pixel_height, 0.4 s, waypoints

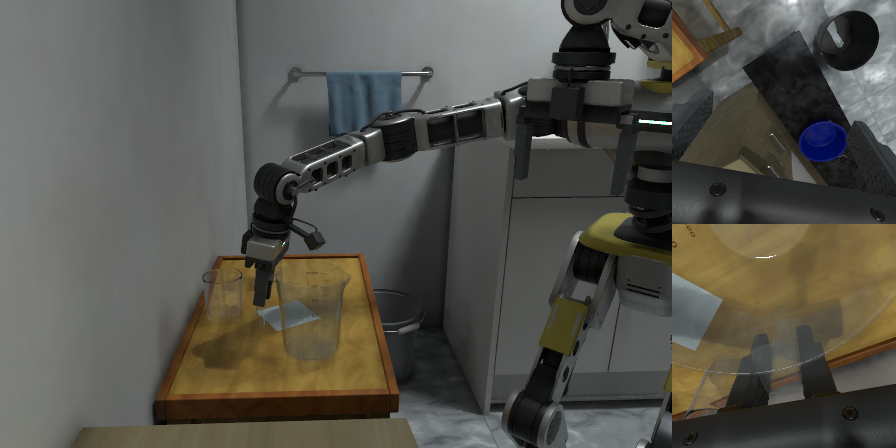R -132 427 895, -16 99 3, -18 0 -98, 22. L 294 161 684, 0 100 0, 74 0 -68, 110. Camera 539, 0 31 95, 100 0 0

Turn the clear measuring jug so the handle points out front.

R267289113500527500478 L567176378
